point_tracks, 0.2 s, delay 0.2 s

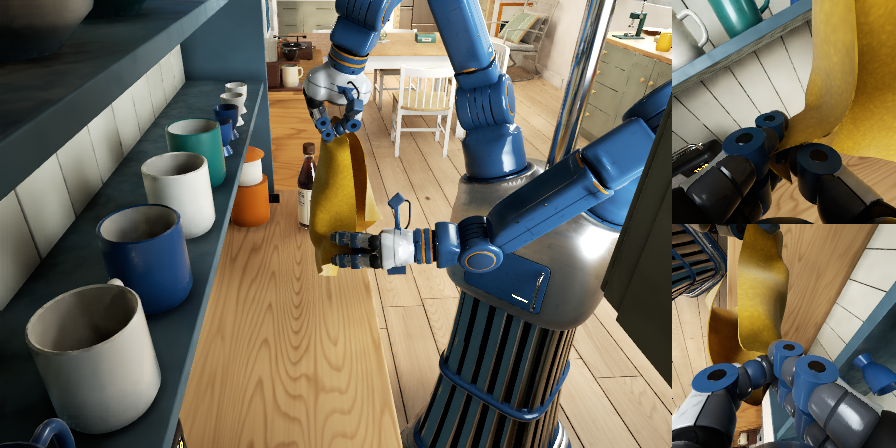R -19 -164 819, -29 70 65, -93 -5 -36, 0, tips 0 -18 113, 18 -4 113, -16 -1 115. L 16 42 815, -98 4 18, 17 -13 98, 0, tips 0 3 116, 21 -5 118, -18 -6 119. Camera 1588, 1 -86 -51
0: (345.1, 61.8, 0.742)
1: (329.4, 127.4, 0.823)
2: (318.4, 126.0, 0.816)
3: (0.000, -0.018, 0.113)
4: (0.018, -0.004, 0.113)
5: (-0.016, -0.001, 0.115)
10: (416.0, 245.3, 0.793)
11: (345.1, 246.7, 0.824)
12: (343.3, 248.8, 0.805)
13: (0.000, 0.003, 0.116)
14: (0.021, -0.005, 0.118)
15: (-0.018, -0.006, 0.119)

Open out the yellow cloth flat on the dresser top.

0: (339.9, 71.1, 0.757)
1: (323.1, 134.6, 0.837)
2: (313.4, 135.0, 0.826)
3: (0.000, -0.009, 0.108)
4: (0.015, -0.011, 0.108)
5: (-0.015, -0.011, 0.107)
10: (409.5, 239.0, 0.768)
11: (338.1, 247.0, 0.805)
12: (335.4, 246.9, 0.785)
13: (0.000, -0.013, 0.103)
14: (0.016, 0.010, 0.109)
15: (-0.016, 0.010, 0.108)
